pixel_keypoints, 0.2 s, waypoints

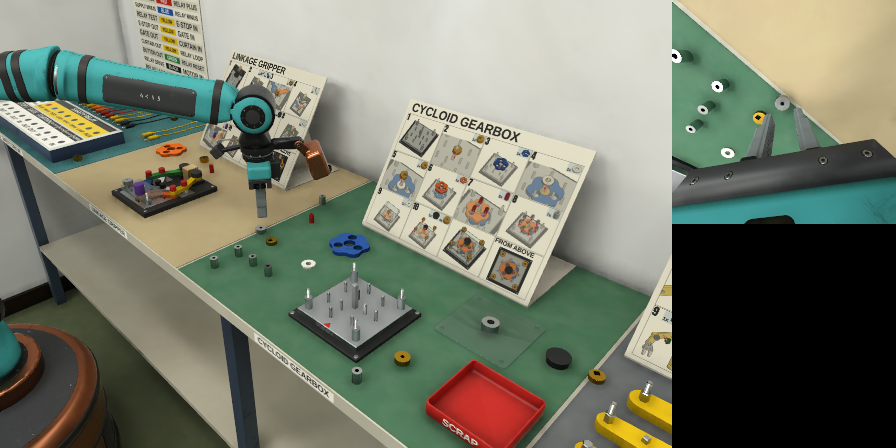R -163 -35 1231, 0 87 50, -16 -49 85, 28. Base. Camera 1498, 0 -87 -50

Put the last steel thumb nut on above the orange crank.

R423404502427487502426471502 B500500500
